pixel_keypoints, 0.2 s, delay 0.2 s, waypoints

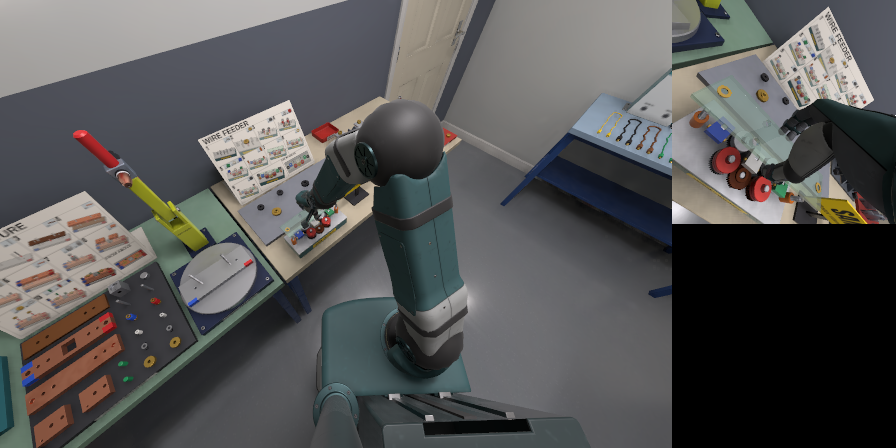R -94 -44 829, 12 44 89, -69 -61 40, 53, tips 15 12 124, 22 79 125, 4 80 125. Base. Head -2 57. Camera 804, 0 -54 -84

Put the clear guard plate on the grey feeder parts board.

R454443518468477519460464512t501520497i500487498m500493499 B500500500
